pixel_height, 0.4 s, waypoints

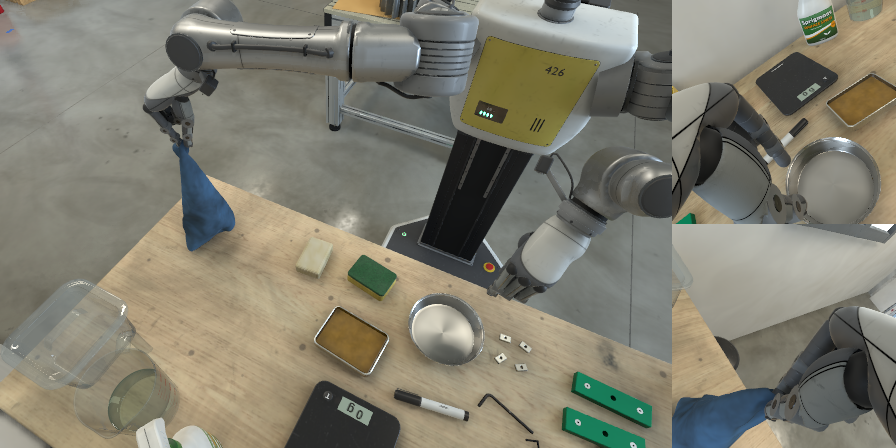R -291 485 561, 0 100 0, -100 0 -4, 0, tips 17 44 136, 17 59 136, 7 48 68, -11 47 60. L 284 565 303, -14 99 11, 63 0 78, 17, tips 15 -28 134, 16 -74 136, 7 -47 80, -11 -43 71. Camera 759, 1 80 60, 100 -1 0

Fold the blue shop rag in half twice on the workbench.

R182139274t505538481i508461479m500500500r500499500 L498279194t500500500i500500500m500500500r500500500
